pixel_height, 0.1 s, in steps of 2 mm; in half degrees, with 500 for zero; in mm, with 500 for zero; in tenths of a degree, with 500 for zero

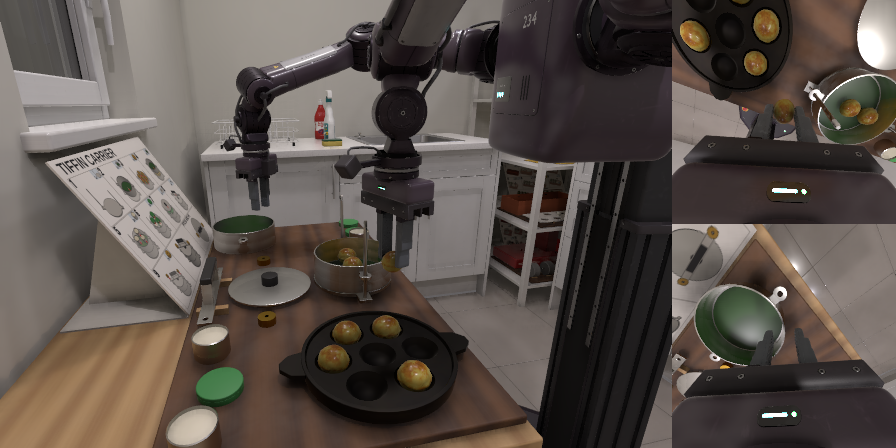R -196 241 914, 0 100 0, 43 0 90, 30. L 84 222 524, 0 100 0, -51 0 86, 30. Base. Camera 1115, -1 31 95, 100 2 0

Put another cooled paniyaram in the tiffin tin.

R260203437 L389237450500500500498 B500500500
